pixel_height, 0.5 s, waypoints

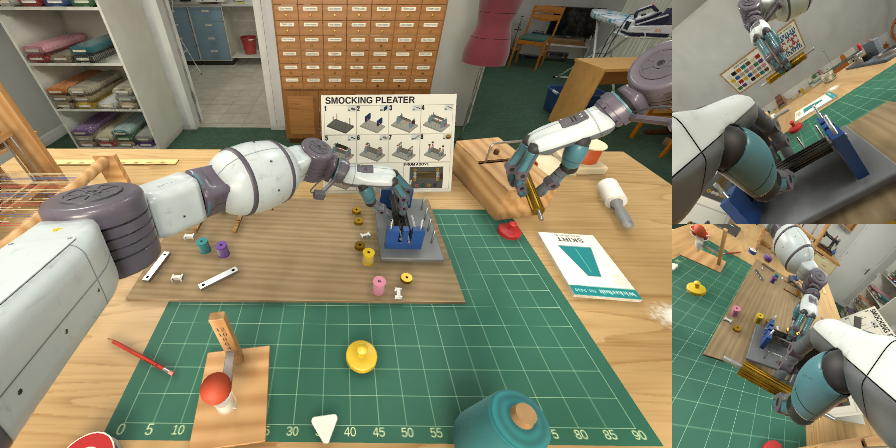R 418 367 534, 0 100 0, -97 0 26, 16, tips 22 41 153, 34 77 154, 9 77 154. L 156 504 630, 51 86 -1, -86 51 3, 15, tips 21 -40 153, 33 -75 154, 8 -75 154. Base. Head 0 41. Camera 583, 0 66 75, 100 0 0

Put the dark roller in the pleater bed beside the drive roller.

R533186218500500500485t502526490i498486495m499488494 L393212068500500486485t503472490i499513495m499512495 B500500500 E500501
